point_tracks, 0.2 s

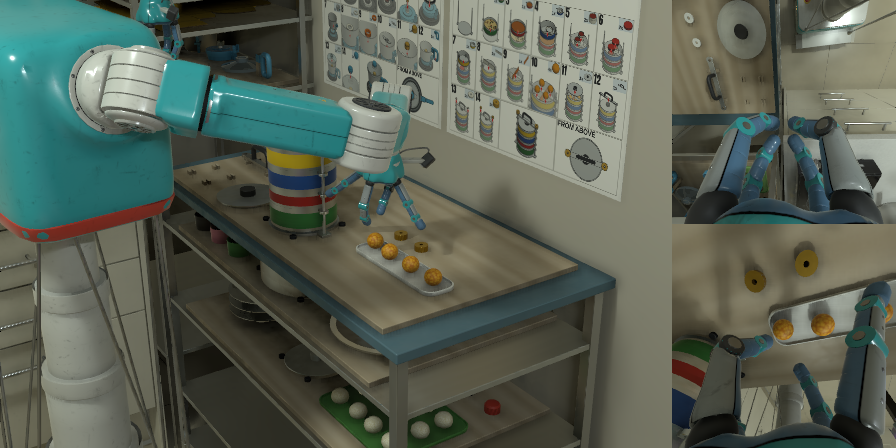R 69 -18 1732, -11 89 45, -50 35 -79, 37, tips 0 -25 123, 93 0 111, 0 25 123, -95 0 110. L -358 -339 1959, 2 92 40, -25 39 -89, 17, tips 0 15 123, 16 0 123, 0 -15 123, -15 0 123. Base. Camera 750, -2 -92 -39
0: (381.8, 152.3, 1.677)
1: (380.5, 207.9, 1.754)
2: (365.9, 218.5, 1.709)
3: (0.000, -0.025, 0.123)
4: (0.093, 0.000, 0.111)
5: (0.000, 0.025, 0.123)
6: (-0.095, 0.000, 0.110)
10: (155.3, -1.5, 1.912)
11: (156.9, 59.8, 1.943)
12: (164.3, 55.5, 1.976)
13: (0.000, 0.015, 0.123)
14: (0.016, 0.000, 0.123)
15: (0.000, -0.015, 0.123)
16: (-0.015, 0.000, 0.123)
base: (0.000, 0.000, 0.000)

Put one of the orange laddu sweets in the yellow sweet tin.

0: (382.3, 159.3, 1.688)
1: (381.1, 214.2, 1.765)
2: (366.4, 225.0, 1.720)
4: (0.095, 0.000, 0.109)
5: (0.000, 0.026, 0.123)
6: (-0.096, 0.000, 0.109)
13: (0.000, 0.015, 0.122)
14: (0.016, 0.000, 0.124)
15: (0.000, -0.016, 0.123)
